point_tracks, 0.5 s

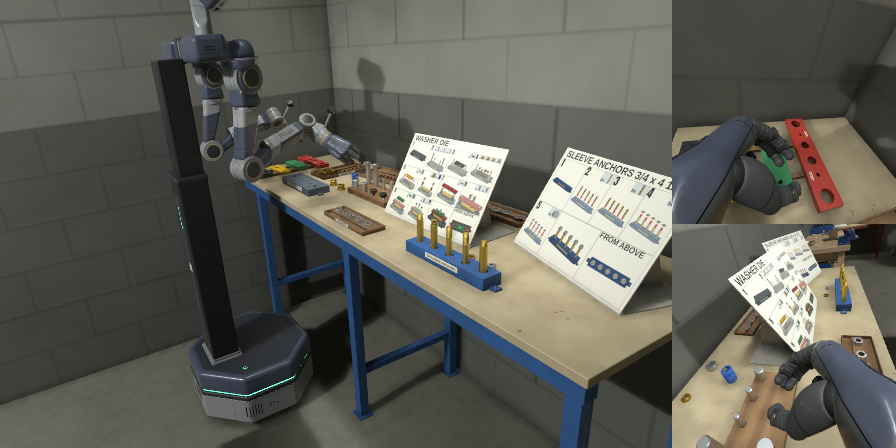R 88 -248 1827, 69 50 52, 43 29 -85, 25, tips 15 27 124, 23 67 125, 6 68 125, -10 41 66, -21 39 60. L -183 -404 2301, 66 48 58, 52 26 -81, 26, tips 15 -26 125, 24 -68 125, 6 -67 125, -10 -40 66, -21 -39 59. Base. Camera 595, -8 -93 -35
0: (336.4, 138.9, 1.765)
1: (355.3, 156.6, 1.847)
2: (361.0, 158.7, 1.808)
3: (0.015, 0.027, 0.124)
4: (0.023, 0.067, 0.125)
5: (0.006, 0.068, 0.125)
6: (-0.010, 0.041, 0.066)
7: (-0.021, 0.039, 0.060)
10: (278.4, 123.3, 2.232)
11: (298.9, 139.0, 2.283)
12: (294.5, 137.8, 2.320)
13: (0.015, -0.026, 0.125)
14: (0.024, -0.068, 0.125)
15: (0.006, -0.067, 0.125)
16: (-0.010, -0.040, 0.066)
17: (-0.021, -0.039, 0.059)
base: (0.000, 0.000, 0.000)

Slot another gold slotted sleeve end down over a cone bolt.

0: (336.0, 138.6, 1.767)
1: (355.0, 156.3, 1.849)
2: (360.7, 158.4, 1.810)
4: (0.023, 0.066, 0.125)
6: (-0.010, 0.041, 0.065)
10: (278.2, 123.4, 2.234)
11: (298.7, 139.0, 2.285)
12: (294.3, 137.9, 2.323)
14: (0.024, -0.067, 0.125)
17: (-0.021, -0.038, 0.059)
base: (0.048, 0.119, -0.002)
